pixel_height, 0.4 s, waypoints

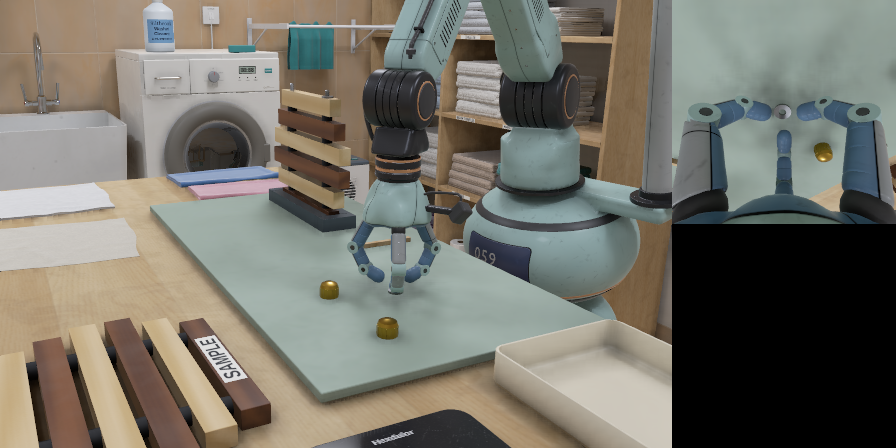R 83 337 870, 0 100 0, -88 1 -48, 32, tips 0 -24 132, 21 12 133, -21 12 132. Base. Camera 363, 0 28 96, 100 -1 0

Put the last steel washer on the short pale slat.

R393293013500500500500t500500500i500500500m500500500
